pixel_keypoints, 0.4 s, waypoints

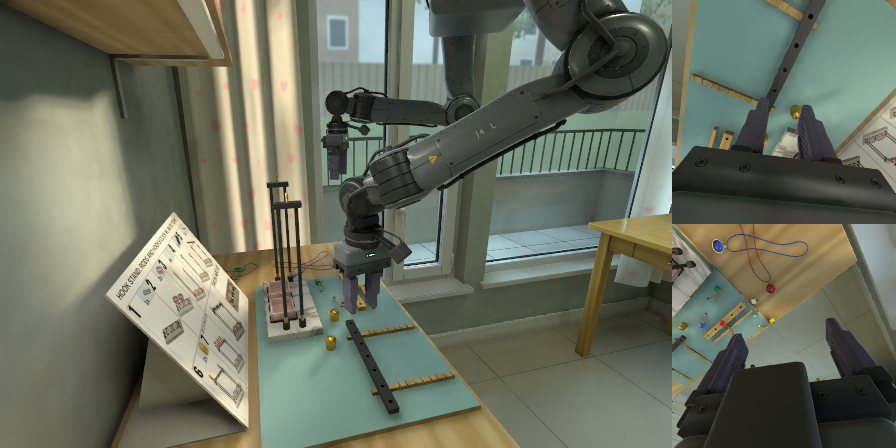R 8 -162 1079, 2 95 30, 24 -29 93, 94. L 47 149 649, -1 95 31, -87 15 -47, 36. Base. Camera 472, -2 -95 -30

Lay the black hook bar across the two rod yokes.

R501364500 L531586507516674514544667493 B500500500
